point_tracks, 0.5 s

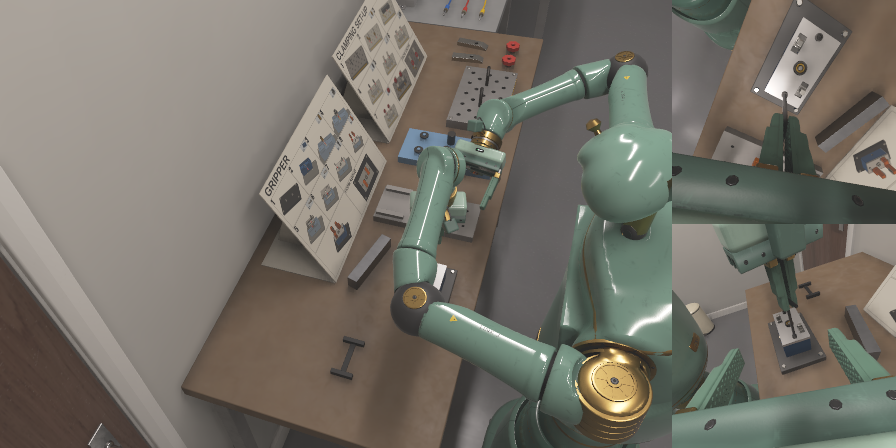R 277 -61 1398, -43 88 -22, -87 -34 36, 90. L 211 29 1353, 6 65 76, -100 -1 9, 4. Base. Camera 1219, -7 -65 -76
0: (481.5, 149.0, 1.424)
1: (484.8, 203.5, 1.378)
2: (437.6, 187.4, 1.418)
10: (437.2, 198.2, 1.263)
11: (428.2, 236.4, 1.354)
12: (439.7, 236.6, 1.352)
base: (0.000, 0.000, 0.000)

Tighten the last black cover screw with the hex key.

0: (481.5, 149.0, 1.424)
1: (484.7, 203.4, 1.378)
2: (437.6, 187.4, 1.418)
10: (439.6, 199.7, 1.263)
11: (432.3, 235.0, 1.359)
12: (438.9, 240.4, 1.349)
